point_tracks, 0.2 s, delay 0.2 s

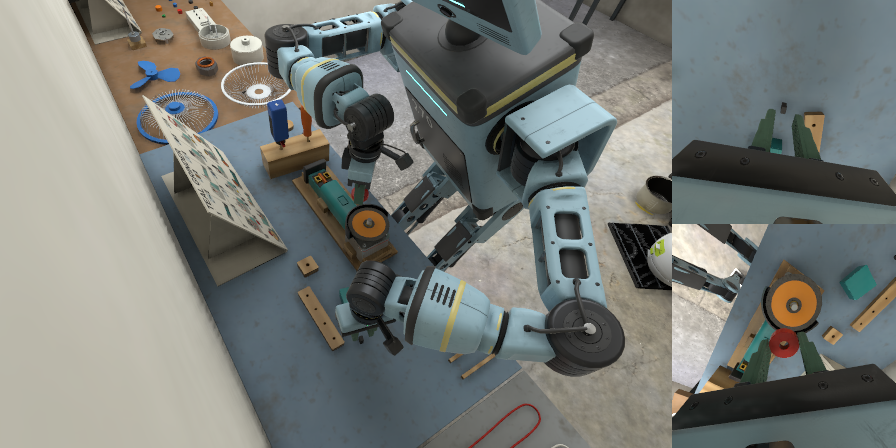R 56 -74 895, -2 59 81, -22 79 -58, 38. L 56 230 835, -2 59 81, -96 22 -18, 25. Base. Camera 861, 3 -59 -81
0: (364.0, 151.8, 0.798)
1: (362.0, 181.2, 0.912)
2: (357.4, 200.1, 0.878)
10: (366.3, 308.2, 0.738)
11: (351.3, 334.3, 0.831)
12: (371.3, 328.6, 0.839)
base: (0.000, 0.000, 0.000)

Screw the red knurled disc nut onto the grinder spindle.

0: (374.8, 171.6, 0.805)
1: (370.1, 200.2, 0.916)
2: (368.5, 216.5, 0.887)
10: (366.3, 308.2, 0.738)
11: (351.3, 334.2, 0.831)
12: (371.3, 328.6, 0.839)
